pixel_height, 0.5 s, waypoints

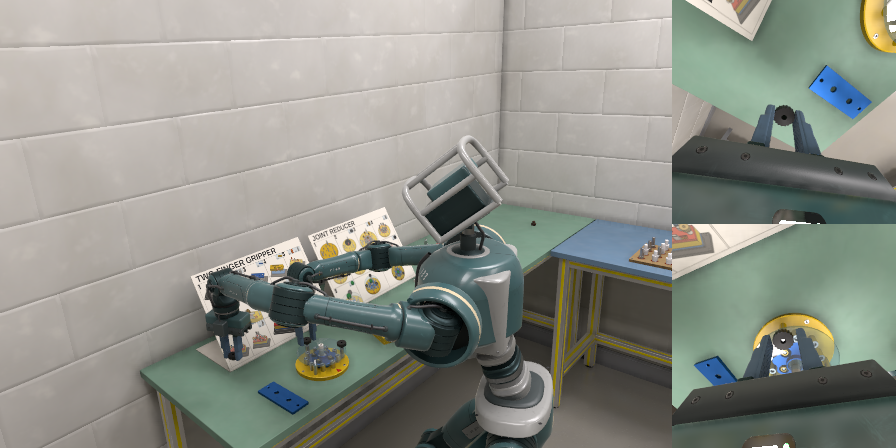R -135 796 1363, 0 100 1, 77 -1 63, 34. L -319 738 1205, 0 100 0, 92 0 -39, 26. Base. Camera 861, -2 31 95, 100 6 0

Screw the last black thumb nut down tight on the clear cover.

R314320108 L245353123500501500474 B500500500
